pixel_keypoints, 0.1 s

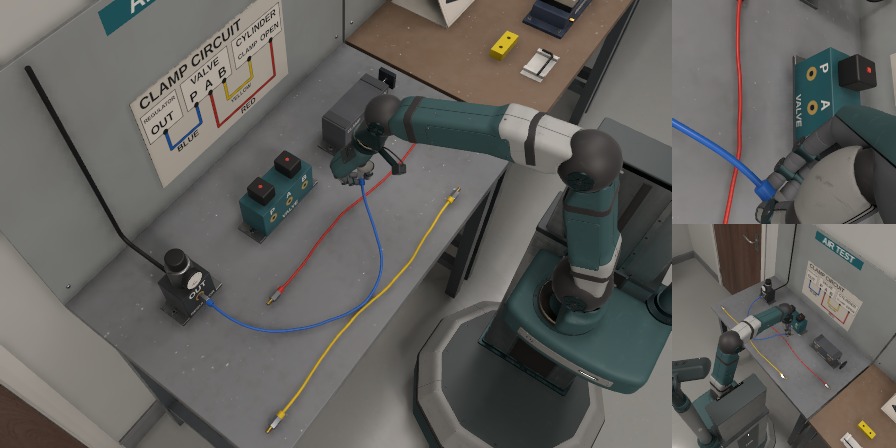R 52 -100 1376, 32 24 92, -93 28 25, 10, tips 16 34 124, 20 59 126, 4 59 125. Base. Camera 1238, -1 -53 -85

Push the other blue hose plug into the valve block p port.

R506401500528427501519431499t502521492i500486495m500492496 B546500504
